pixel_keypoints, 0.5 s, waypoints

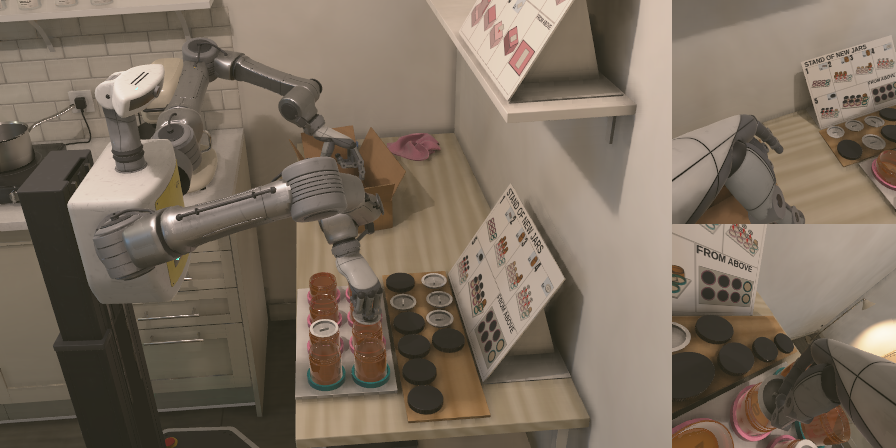R 67 208 1628, -1 89 46, 49 40 -77, 0, tips 18 42 122, 20 56 123, 7 49 67, -11 46 60. L 21 -127 1953, 9 98 17, -99 11 -8, 55, tips 11 -2 134, 16 -100 136, 7 -47 80, -11 -44 71. Base. Camera 1101, -5 -86 -50

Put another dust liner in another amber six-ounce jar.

R530575503525637504531646501t502524487i504481487m500499501r500499501 L502363500491431500521427500t500501500i500500500m500500500r500500500 B500500500
